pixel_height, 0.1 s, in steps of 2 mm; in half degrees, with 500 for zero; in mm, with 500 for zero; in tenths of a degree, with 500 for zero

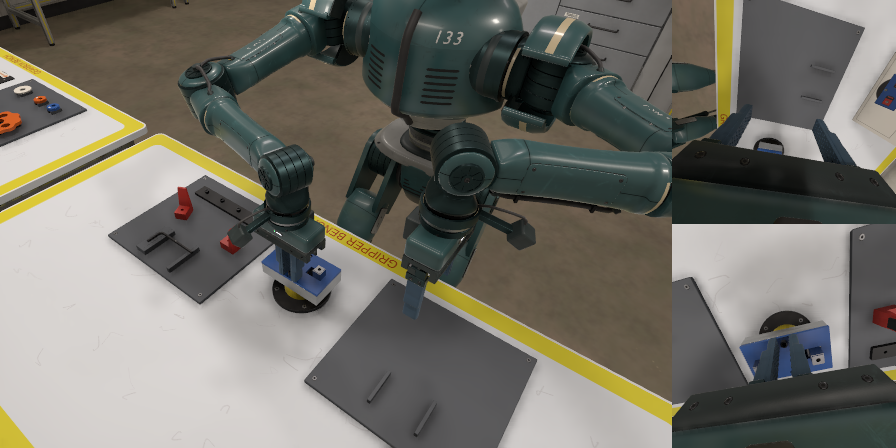R -62 579 504, -1 100 0, -80 -1 60, 16. L 139 477 389, 0 100 -1, -59 -1 -81, 85. Base. Camera 1459, 2 68 73, 100 -3 0

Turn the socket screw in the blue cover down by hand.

R290269440500500500496 L428285491
